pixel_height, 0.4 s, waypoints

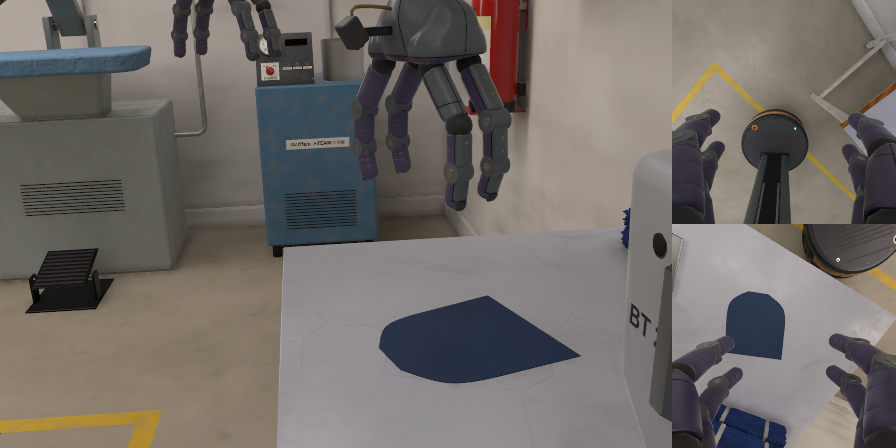R 81 175 666, 0 100 0, -53 0 85, 116, tips 22 -70 176, 22 65 176, -22 65 176, -22 -65 176. L -177 76 1107, 0 100 0, 75 0 -66, 151, tips 22 88 176, 22 -88 176, -22 -88 176, -22 88 176. Camera 330, -1 32 95, 100 4 0

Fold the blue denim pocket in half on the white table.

R433229095503513502471t500514500i500482500m500482500r500518500 L224047253
